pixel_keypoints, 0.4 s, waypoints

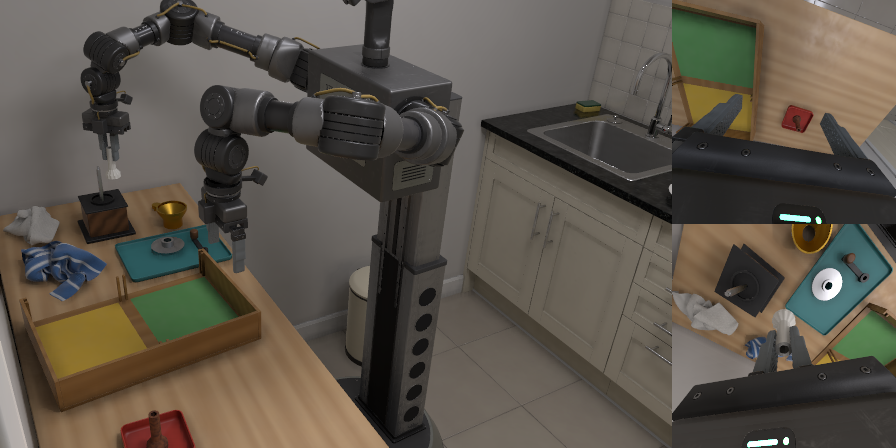R -603 -184 1782, -4 87 48, 98 13 -15, 17. L -213 52 1288, -5 87 49, 52 44 -73, 110. Base. Camera 1010, 5 -87 -49

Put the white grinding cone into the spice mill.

R255308527257370525264371528 L387456500 B500500500
